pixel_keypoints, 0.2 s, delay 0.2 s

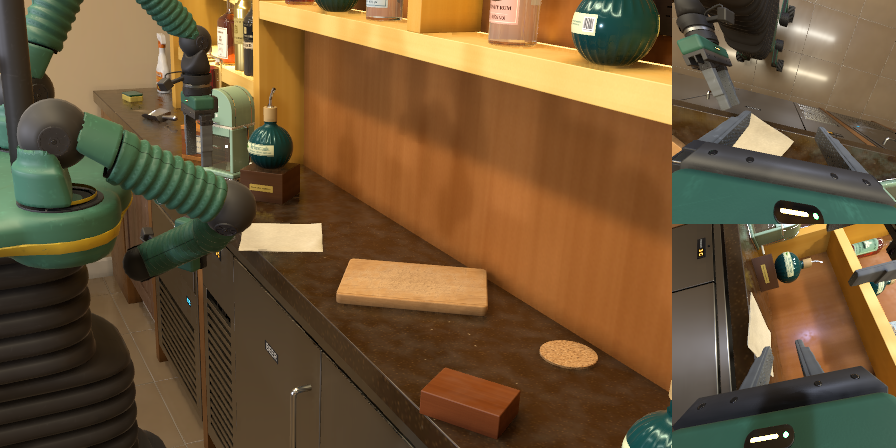R -242 10 1817, 56 -26 79, 2 -94 -33, 40. L -320 -160 1887, -2 95 33, -44 -30 84, 110. Base. Camera 681, 2 -94 -33

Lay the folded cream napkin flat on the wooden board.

R356546510392542509392505510 B500500500
